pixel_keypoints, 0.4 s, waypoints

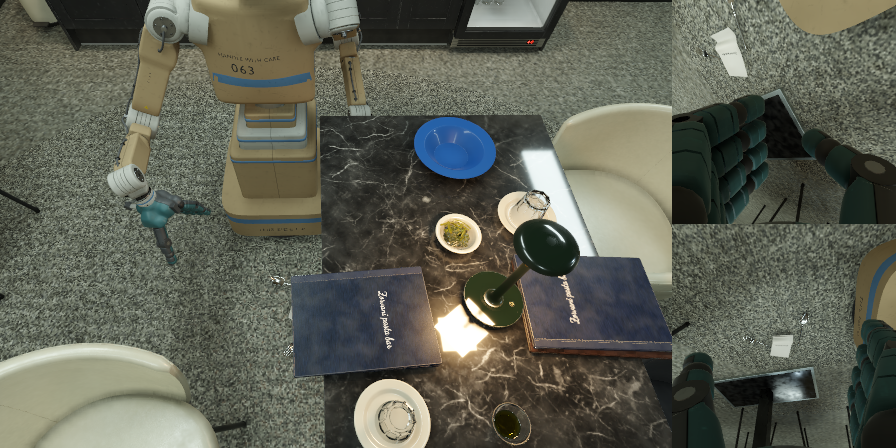R -497 28 1297, 28 56 78, 22 -83 51, 156, tips 0 -96 181, 43 93 184, 14 93 184, -14 93 184, -43 93 184. L 78 -155 1549, -1 87 49, 43 -44 79, 39, tips 0 34 180, 43 -31 184, 14 -31 184, -14 -31 184, -43 -31 184. Camera 1630, 2 -51 -86

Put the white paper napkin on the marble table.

R325480500t500500500i500500500m500500500r500500500l500500500 L515415470521455473507463477t500500500i500500500m500500500r500500500l500500500
